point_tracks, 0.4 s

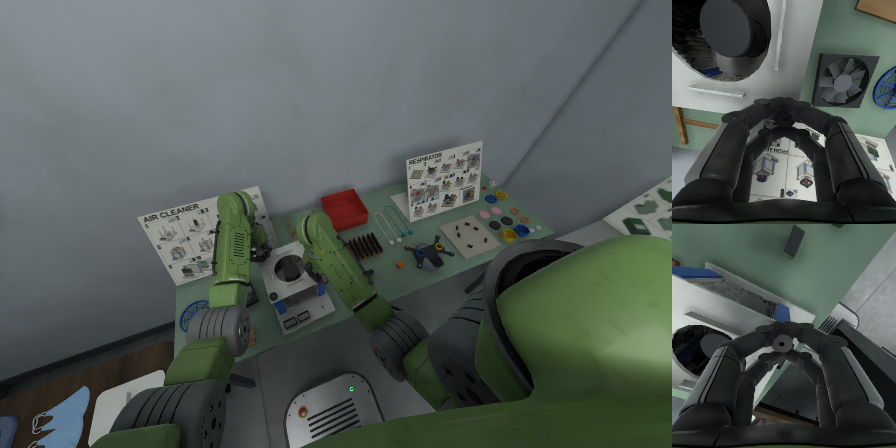R -52 170 774, 0 62 79, 80 47 -37, 0, tips 19 -6 146, 18 5 146, -18 7 146, -18 -4 146. L -268 110 820, 0 62 79, -83 44 -34, 0, tips 19 5 146, 18 -5 147, -18 -3 145, -18 4 146. Base. Head -21 52. Camera 888, 0 -62 -79
0: (317.3, 255.8, 0.680)
1: (317.0, 272.5, 0.778)
2: (321.6, 275.8, 0.770)
3: (0.019, -0.006, 0.146)
4: (0.018, 0.005, 0.146)
5: (-0.018, 0.007, 0.146)
6: (-0.018, -0.004, 0.146)
10: (249.1, 234.5, 0.725)
11: (256.4, 255.6, 0.816)
12: (261.7, 252.9, 0.823)
13: (0.019, 0.005, 0.146)
14: (0.018, -0.005, 0.147)
15: (-0.018, -0.003, 0.145)
16: (-0.018, 0.004, 0.146)
base: (0.000, 0.000, 0.000)
head: (-0.360, 0.901)

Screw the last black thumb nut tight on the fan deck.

0: (317.2, 255.2, 0.680)
1: (319.2, 271.0, 0.781)
2: (319.4, 276.5, 0.768)
3: (0.019, 0.020, 0.130)
4: (0.018, -0.029, 0.121)
5: (-0.018, -0.027, 0.123)
6: (-0.018, 0.029, 0.121)
10: (249.3, 234.8, 0.726)
11: (256.4, 253.9, 0.821)
12: (261.6, 255.1, 0.818)
13: (0.019, -0.020, 0.130)
14: (0.018, 0.032, 0.120)
15: (-0.018, 0.029, 0.121)
16: (-0.018, -0.030, 0.121)
head: (-0.359, 0.901)
